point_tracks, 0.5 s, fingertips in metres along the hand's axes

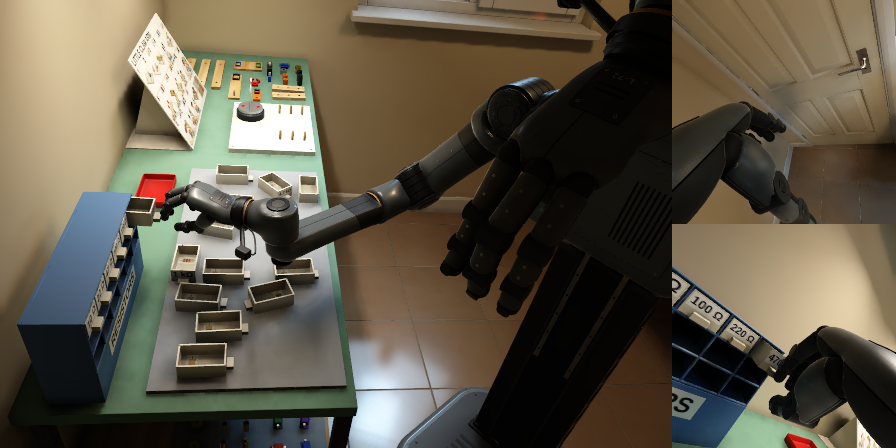R -320 -9 1034, -77 36 53, -57 -75 -32, 15, tips 16 31 123, 25 63 125, 6 63 124, -13 40 66. L 135 11 391, -10 79 61, 75 -34 57, 96, tips 17 13 122, 29 -106 123, 6 -107 125, -18 -107 121. Camera 812, 11 -79 -61
0: (212.8, 195.4, 0.971)
1: (179.7, 225.4, 1.040)
2: (167.6, 211.9, 1.029)
3 thumb: (0.016, 0.031, 0.123)
4 index: (0.025, 0.063, 0.125)
5 middle: (0.006, 0.063, 0.124)
6 ring: (-0.013, 0.040, 0.066)
10: (577.2, 85.6, 0.318)
11: (554.8, 212.2, 0.424)
12: (468.6, 267.5, 0.358)
13 thumb: (0.017, 0.013, 0.122)
14 index: (0.029, -0.106, 0.123)
15 middle: (0.006, -0.107, 0.125)
16 ring: (-0.018, -0.107, 0.121)

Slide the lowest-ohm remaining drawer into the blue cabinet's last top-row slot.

0: (187.3, 194.1, 0.964)
1: (155.7, 224.4, 1.033)
2: (143.5, 211.1, 1.022)
3 thumb: (0.017, 0.032, 0.123)
10: (576.6, 86.4, 0.318)
11: (554.3, 212.8, 0.424)
12: (468.1, 268.4, 0.358)
